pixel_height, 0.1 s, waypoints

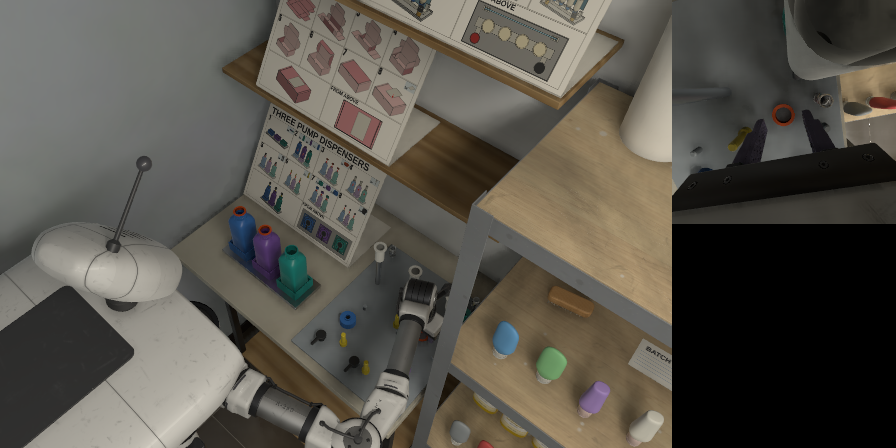R 206 1378 774, 13 98 15, 75 0 -66, 50. Base. Camera 1423, 0 78 63, 100 1 0

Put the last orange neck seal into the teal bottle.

R421331038 B500500500
